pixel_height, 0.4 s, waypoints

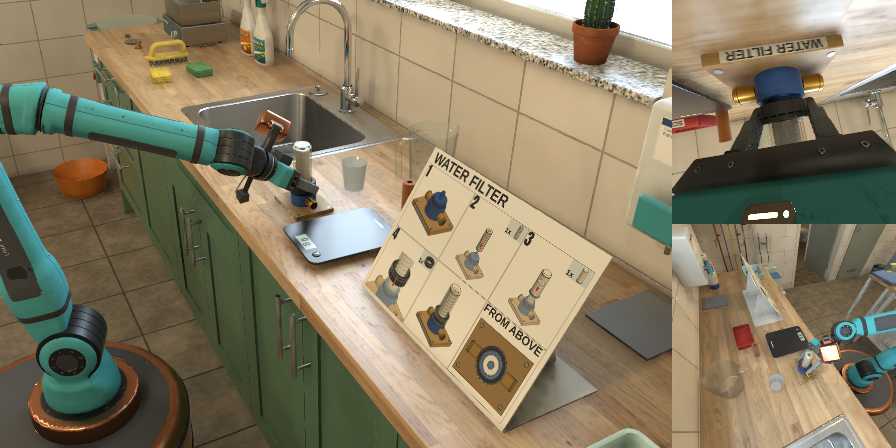R -71 714 1422, 64 58 51, -62 0 78, 58. Base. Camera 771, 0 50 87, 100 0 0

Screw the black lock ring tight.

R304183057500524500490 B500500500
